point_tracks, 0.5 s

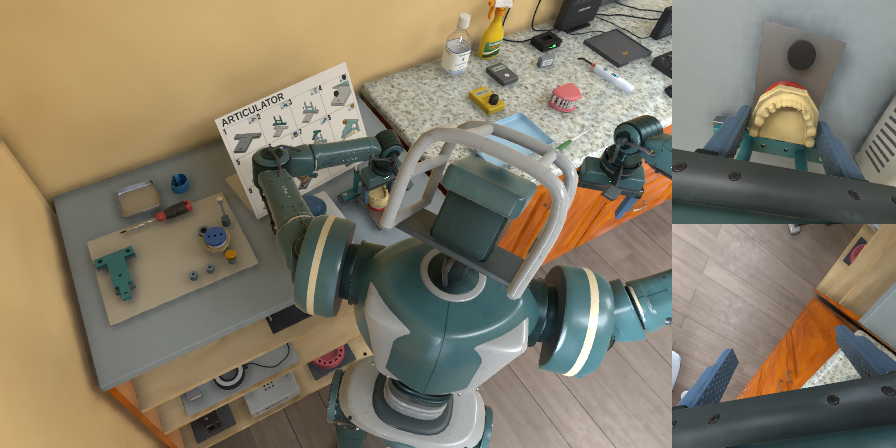R 551 -38 1072, -1 60 80, -97 -20 15, 110. L 116 -85 1396, -6 52 85, -88 38 -30, 71. Base. Camera 1119, 1 -60 -80
0: (614.8, 167.3, 0.975)
1: (620.9, 211.6, 1.062)
2: (558.3, 199.6, 1.081)
10: (381.9, 166.6, 1.295)
11: (362.1, 198.9, 1.383)
12: (389.6, 187.2, 1.410)
base: (0.000, 0.000, 0.000)

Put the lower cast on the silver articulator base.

0: (614.8, 167.2, 0.975)
1: (621.0, 211.5, 1.062)
2: (558.3, 199.5, 1.081)
10: (382.0, 166.5, 1.295)
11: (360.0, 199.8, 1.381)
12: (391.7, 186.4, 1.412)
